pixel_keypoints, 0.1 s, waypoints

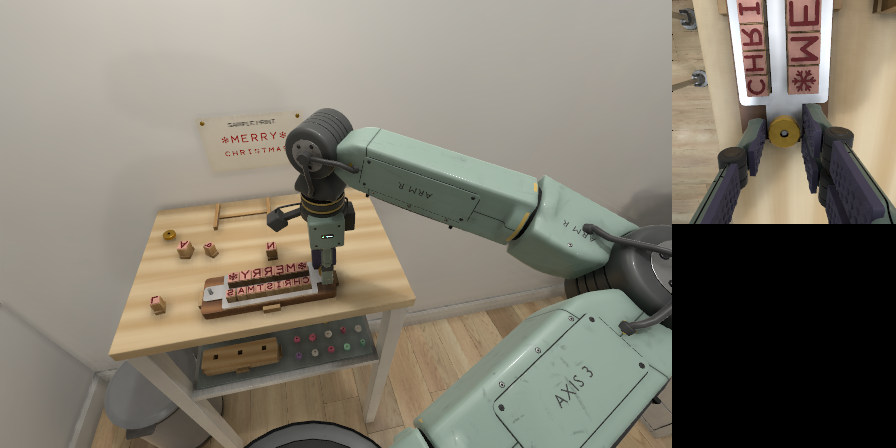R -19 78 547, 0 73 68, -16 -67 72, 30. Base. Camera 476, 0 -73 -68

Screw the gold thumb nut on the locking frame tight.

R487489501489575506487549496 B500499501
